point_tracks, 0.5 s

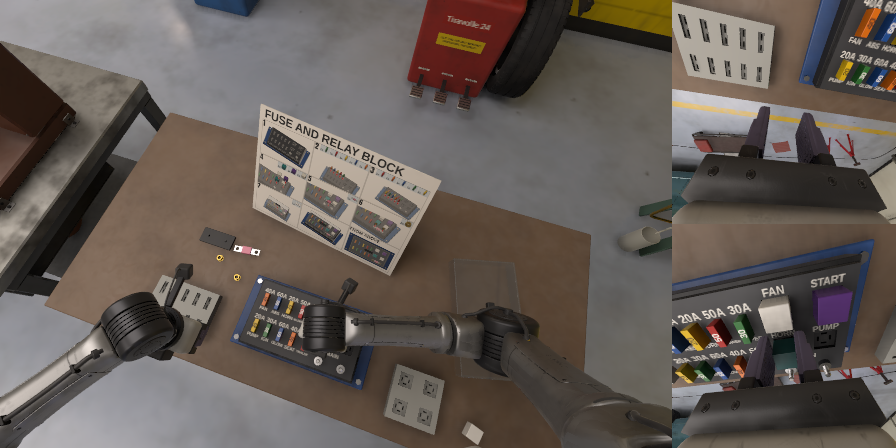R -20 240 700, 0 36 93, 95 30 -12, 27. L -286 211 623, 0 37 93, 95 30 -12, 35. Base. Head -11 69. Camera 1660, 0 -36 -93
0: (324.2, 329.1, 0.588)
1: (315.9, 328.5, 0.703)
2: (336.0, 335.7, 0.697)
10: (156.8, 326.9, 0.511)
11: (201.6, 335.4, 0.620)
12: (176.6, 325.9, 0.627)
base: (0.000, 0.000, 0.000)
head: (-0.197, 1.199)

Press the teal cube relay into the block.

0: (324.4, 329.6, 0.601)
1: (321.8, 330.8, 0.714)
2: (330.3, 333.8, 0.712)
10: (156.7, 326.8, 0.511)
11: (201.5, 335.4, 0.620)
12: (176.6, 325.9, 0.626)
head: (-0.198, 1.199)
